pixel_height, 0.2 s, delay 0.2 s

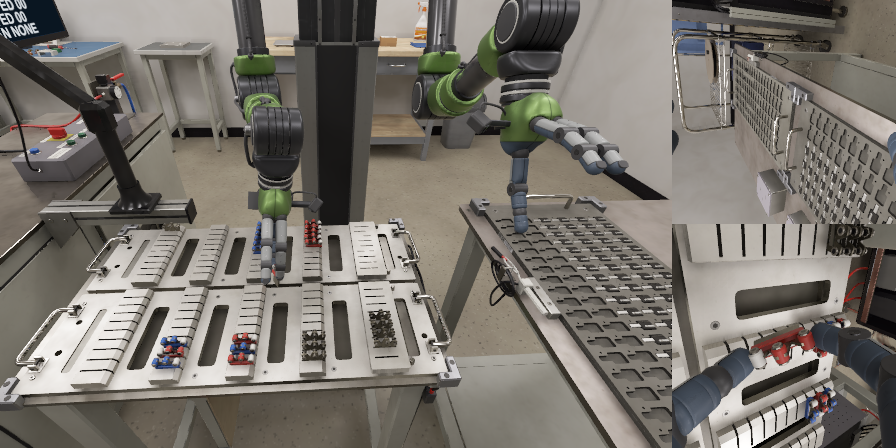R -106 412 413, -2 81 -58, 19 -57 -80, 59, tips 0 -27 145, 12 24 150, -12 74 147. L 272 209 334, 6 47 -88, -3 88 47, 126, tips 0 75 145, 12 -74 147, -12 -74 147. Base. Camera 512, 1 61 80, 100 -2 0

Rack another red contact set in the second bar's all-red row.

R291244098503585479485t500503499i500495499m500500500 L553196303i500500500m500500500 B500500500
